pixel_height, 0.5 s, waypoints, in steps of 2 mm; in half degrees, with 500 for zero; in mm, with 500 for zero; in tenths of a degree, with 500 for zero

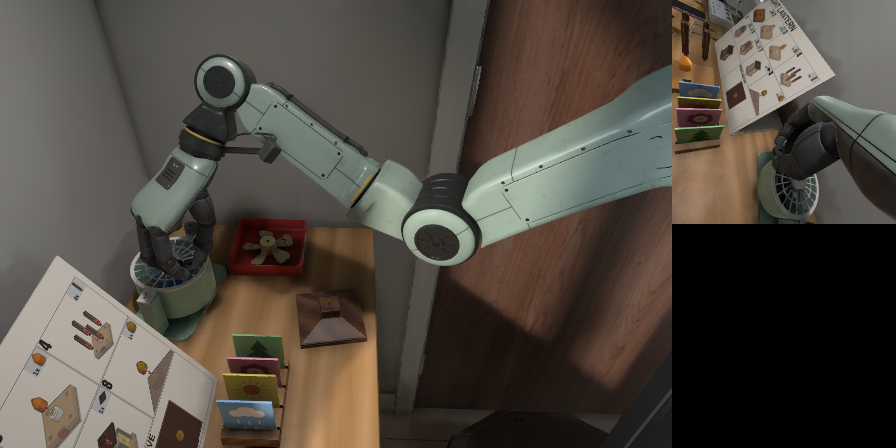R -219 518 522, 0 100 0, -71 0 -71, 14, tips 19 39 149, 30 74 150, 9 70 150, -13 50 72. Base. Camera 1426, 0 65 76, 100 0 0

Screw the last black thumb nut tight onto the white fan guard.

R189259455500500500486t500505498i499497499m500498500r500500500 B516500500
